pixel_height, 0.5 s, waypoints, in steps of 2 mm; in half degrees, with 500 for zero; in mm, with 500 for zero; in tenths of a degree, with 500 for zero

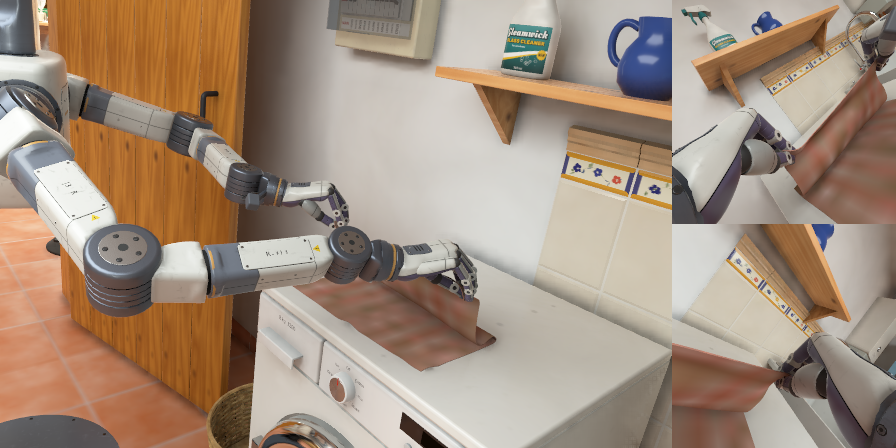R 257 395 865, 71 70 13, 69 -72 12, 0, tips 12 44 125, 21 51 126, 3 52 127, -12 47 122, -28 49 110. L 57 395 1113, 70 71 0, -71 70 -1, 0, tips 16 -42 126, 23 -50 126, 4 -46 126, -12 -45 121, -28 -49 109. Base. Camera 1361, 4 33 94, 99 -11 0

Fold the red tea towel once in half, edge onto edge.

R437314465499493503501t505517494i500488496m501491496r500501500l500500500 L319245465501490501500t501481493i497511495m500503497r500501499l500500500 B500500500
